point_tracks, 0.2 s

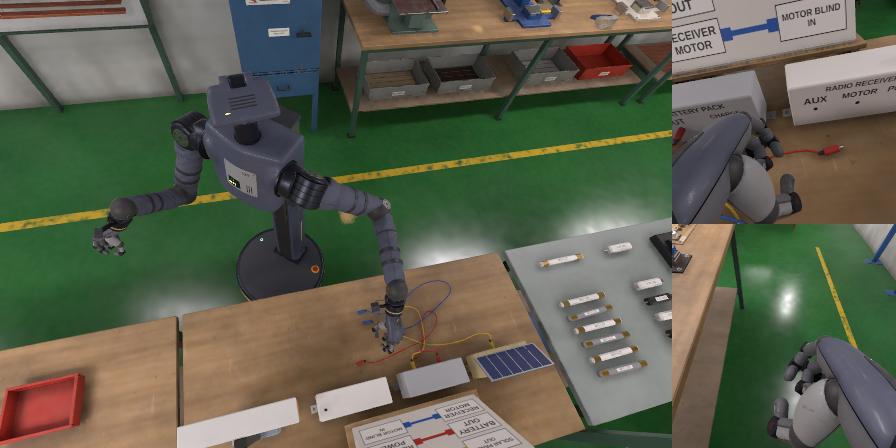R -782 109 1170, -1 82 57, -99 -10 13, 11, tips 17 29 106, 18 66 108, 6 44 74, -10 40 66, -22 39 60. L 152 422 1198, -46 59 66, -46 -80 39, 11, tips 18 -28 107, 17 -66 107, 7 -43 74, -10 -40 66, -22 -39 59. Base. Camera 1310, 8 -48 -87
0: (98.8, 226.3, 1.102)
1: (116.4, 254.6, 1.168)
2: (108.3, 253.6, 1.172)
3: (0.017, 0.029, 0.106)
4: (0.018, 0.066, 0.108)
5: (0.006, 0.044, 0.074)
6: (-0.010, 0.040, 0.066)
7: (-0.022, 0.039, 0.060)
10: (396.7, 327.7, 1.118)
11: (375.1, 336.4, 1.204)
12: (379.5, 344.6, 1.192)
13: (0.018, -0.028, 0.107)
14: (0.017, -0.066, 0.107)
15: (0.007, -0.043, 0.074)
16: (-0.010, -0.040, 0.066)
17: (-0.022, -0.039, 0.059)
base: (0.000, 0.000, 0.000)

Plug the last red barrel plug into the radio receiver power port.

0: (98.8, 226.2, 1.102)
1: (116.3, 254.6, 1.169)
2: (108.3, 253.5, 1.173)
3: (0.017, 0.028, 0.106)
5: (0.006, 0.043, 0.074)
7: (-0.021, 0.039, 0.059)
10: (395.6, 336.6, 1.127)
11: (374.3, 343.4, 1.216)
12: (378.2, 351.9, 1.203)
13: (0.017, -0.028, 0.106)
14: (0.017, -0.066, 0.108)
15: (0.006, -0.044, 0.074)
16: (-0.010, -0.041, 0.066)
17: (-0.021, -0.039, 0.059)
